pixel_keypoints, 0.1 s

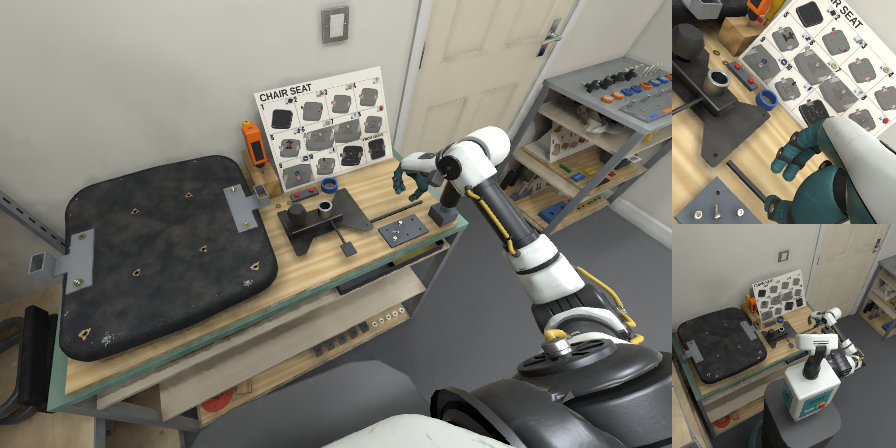R 178 -79 716, -5 59 81, -65 -63 42, 21, tips 15 29 124, 24 65 125, 7 65 125, -10 40 66, -22 39 60. Base. Head -20 50. Camera 677, 0 -63 -78

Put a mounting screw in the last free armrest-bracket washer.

R583400511573461511564449507t500500500m500500500r500501500l500500500 B500500500
